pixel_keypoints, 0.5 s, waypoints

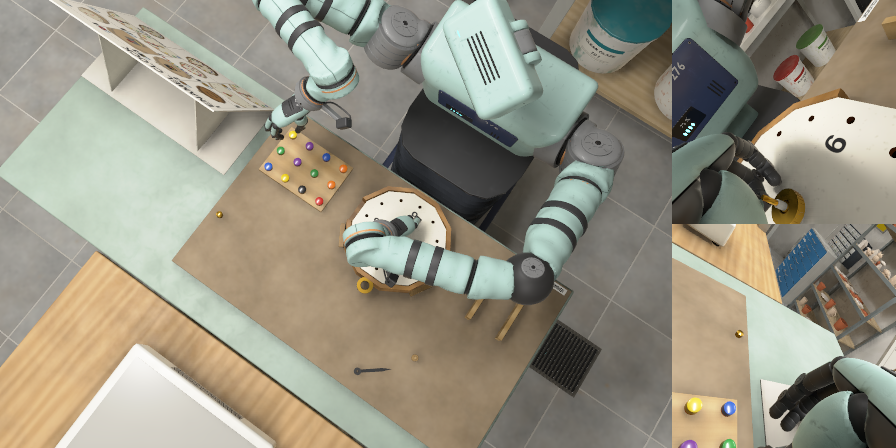R -96 -188 1229, -1 24 97, -97 25 -7, 24, tips 12 21 105, 18 57 105, 3 58 106. L 134 28 1278, -1 25 97, -75 64 -17, 25, tips 14 -14 90, 13 -65 92, 5 -36 62. Base. Camera 1289, 1 -24 -97

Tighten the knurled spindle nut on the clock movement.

R448323500465356500441366500t500500500m501500500 L568499500561537498562502502t500501500i500500499m500500499 B500500500
